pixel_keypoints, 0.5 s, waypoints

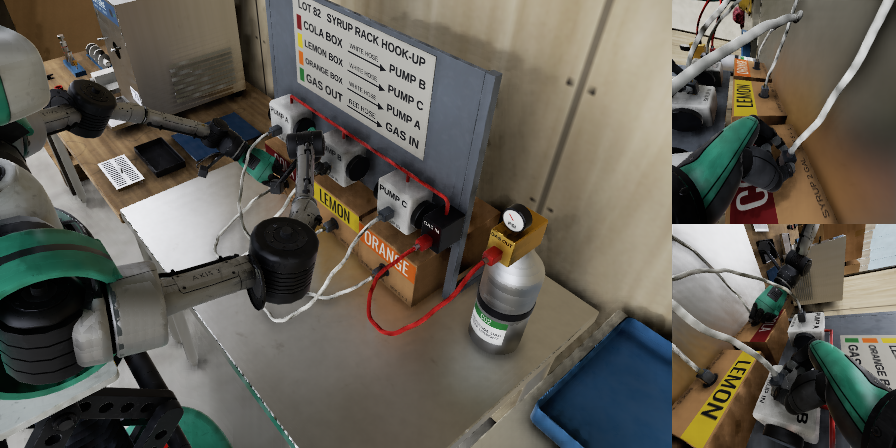R -32 -132 1207, 50 32 80, -61 -53 59, 6, tips 18 32 124, 16 62 125, 7 45 63, -10 43 56, -22 42 51. L -160 -111 1448, 51 30 81, -62 -52 58, 6, tips 15 -33 123, 16 -62 125, 7 -45 62, -10 -43 56, -22 -42 51. Base. Camera 944, -1 -74 -67

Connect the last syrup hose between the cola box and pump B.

R465379505496416505491410502t503540479i509460477r500500499l501499501 L417413502441436500445441504t505462480i508542476r500500500l500500500 B500500500
